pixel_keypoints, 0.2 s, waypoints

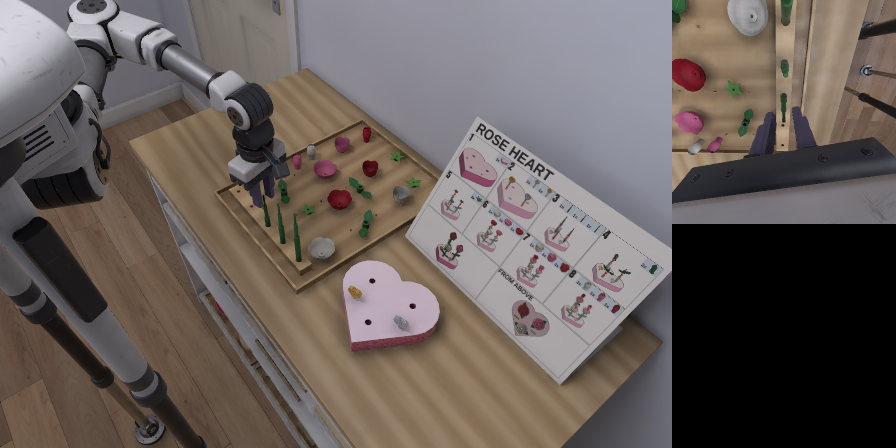R -150 -57 1021, 0 65 76, -62 60 -51, 24. Base. Camera 858, 0 -65 -76

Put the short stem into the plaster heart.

R422409522435463520422481521 B500500500
